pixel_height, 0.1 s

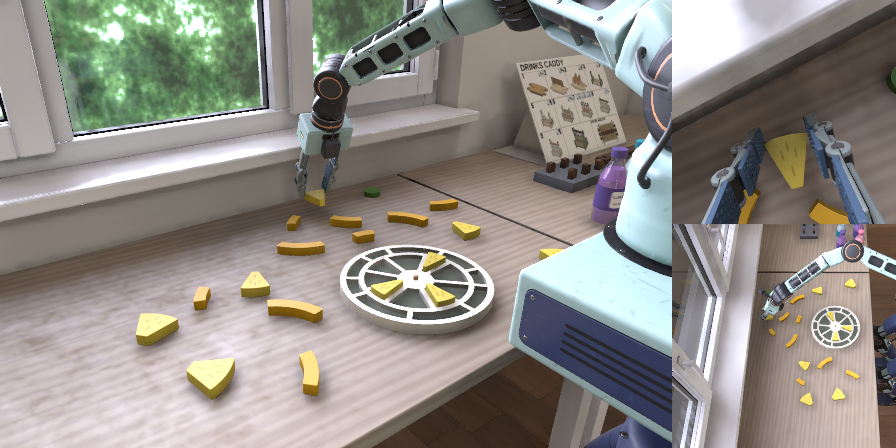R -49 402 1079, -17 89 43, 93 0 38, 46. Base. Camera 466, 0 42 91, 100 0 0

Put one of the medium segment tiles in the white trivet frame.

R319183079499494500495 B500500500
